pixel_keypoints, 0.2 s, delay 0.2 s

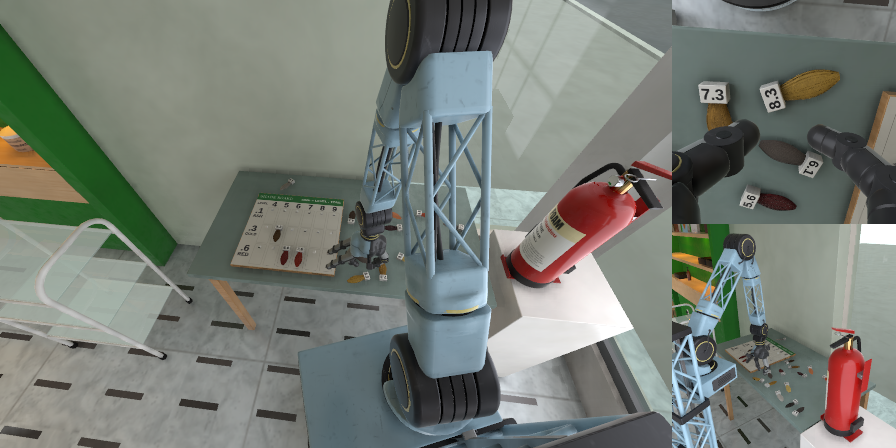R 102 140 962, 0 62 78, -100 -7 5, 38, tips 0 -32 176, 30 124 157, 0 29 178, -30 125 157. Camera 916, 0 -62 -78

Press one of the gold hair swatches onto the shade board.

R553539490554567491540565491t500500500i500499501m500500500r500500501
